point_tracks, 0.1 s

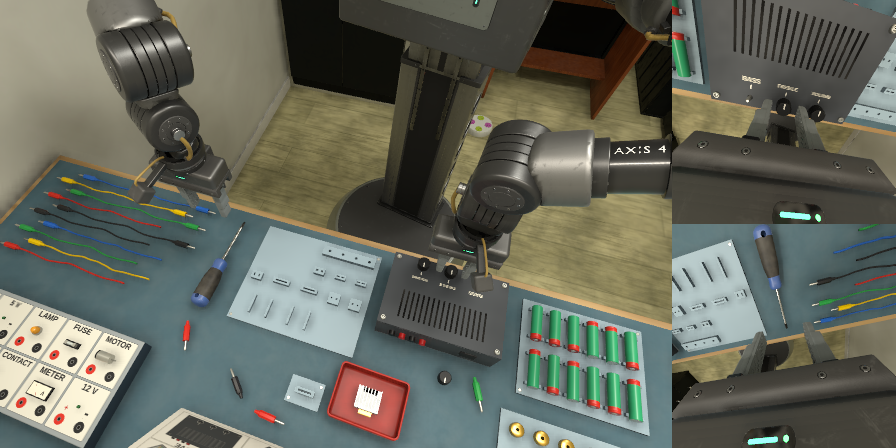R -228 -35 691, 1 53 85, -95 -27 18, 52. L 208 77 682, 1 52 85, -95 -26 17, 34. Base. Camera 719, -2 -53 -85
0: (184.9, 159.0, 0.590)
1: (226.1, 209.0, 0.685)
2: (190.3, 198.6, 0.698)
10: (472.4, 232.6, 0.580)
11: (437.5, 262.4, 0.687)
12: (468.0, 271.0, 0.677)
base: (0.000, 0.000, 0.000)

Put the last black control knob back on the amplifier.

0: (185.0, 158.9, 0.589)
1: (226.1, 208.9, 0.685)
2: (190.3, 198.5, 0.698)
10: (476.2, 238.6, 0.558)
11: (439.5, 268.5, 0.665)
12: (471.2, 277.4, 0.655)
